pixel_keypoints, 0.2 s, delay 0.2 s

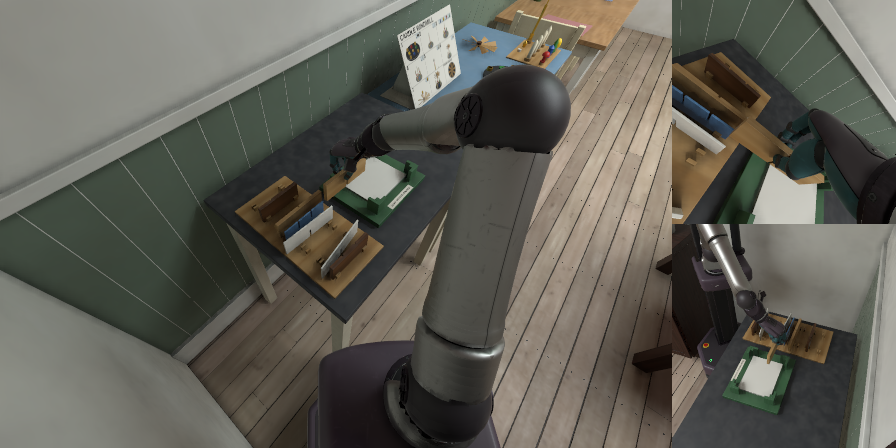R 20 -143 843, 1 51 86, -77 -55 33, 7, tips 15 34 124, 23 56 125, 7 55 125, -10 43 56, -22 42 51. Camera 731, 0 -59 -81

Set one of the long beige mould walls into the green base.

R519342576520388574514384569t500517494i499493497m499491496r500500500l500500500
